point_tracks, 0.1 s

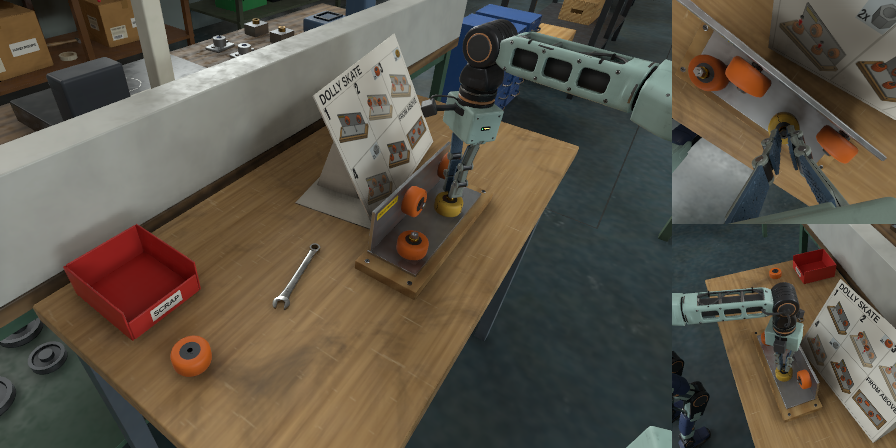R 239 -79 904, -4 76 64, -29 -62 72, 12. Camera 615, 5 -76 -65
0: (466.5, 131.1, 0.827)
1: (456.7, 188.7, 0.892)
2: (449.0, 179.8, 0.916)

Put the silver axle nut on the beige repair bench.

0: (466.3, 130.3, 0.825)
1: (458.1, 186.2, 0.896)
2: (446.5, 180.4, 0.910)
